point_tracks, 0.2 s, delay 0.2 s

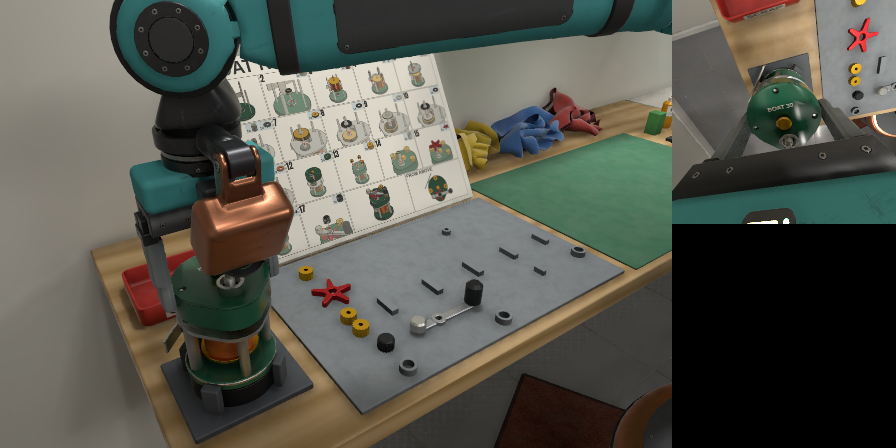R -109 51 488, 2 87 49, 85 -27 45, 91. Camera 409, -2 -87 -49
0: (201.3, 159.2, 0.429)
1: (160.8, 296.8, 0.463)
2: (273.0, 259.3, 0.513)

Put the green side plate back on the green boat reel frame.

0: (203.0, 171.2, 0.435)
1: (167.1, 304.7, 0.471)
2: (270.0, 269.6, 0.517)
